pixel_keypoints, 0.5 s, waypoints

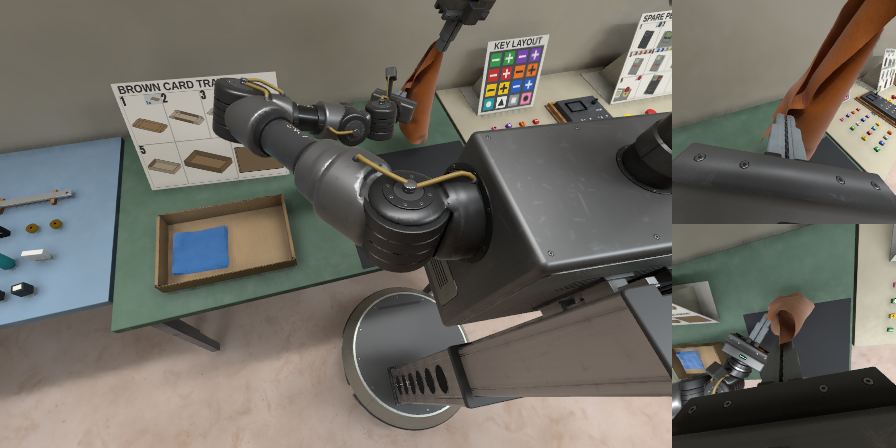R 253 -426 750, -20 42 89, 94 -19 30, 2. L 181 -356 876, 39 -57 73, 90 39 -17, 2. Base. Camera 1606, 4 -48 -88

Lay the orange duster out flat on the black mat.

R634152499602232501607232498 L552327495565309496561306495 B500500500
